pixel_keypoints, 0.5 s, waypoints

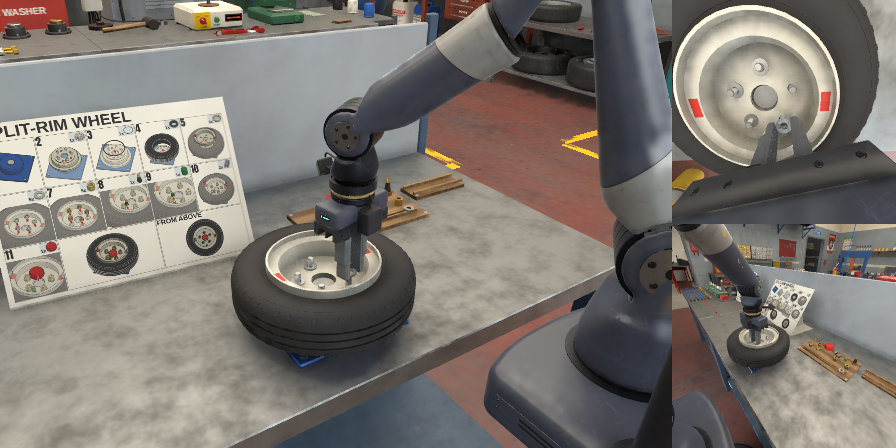R 22 66 872, -2 88 48, 69 -34 64, 21. Base. Camera 573, 2 -88 -48

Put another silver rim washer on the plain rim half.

R513473509507579516516572500
